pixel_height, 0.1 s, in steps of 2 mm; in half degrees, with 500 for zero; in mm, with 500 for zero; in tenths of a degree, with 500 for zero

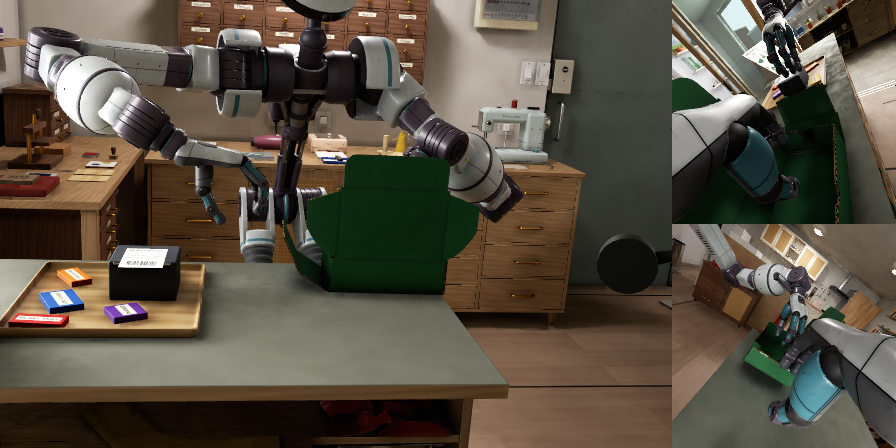R -175 356 1496, 34 94 4, 93 -34 11, 55, tips 22 20 153, 30 95 155, 6 96 154. L 87 401 1530, -19 97 -14, 83 23 51, 56, tips 22 -20 153, 30 -96 154, 6 -96 154. Base. Camera 1361, 1 24 97, 100 -6 0

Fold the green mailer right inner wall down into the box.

R237209503500500500500t500500500i500500500 L374234480506484496501t500500500i500500500m500500500 B500500500
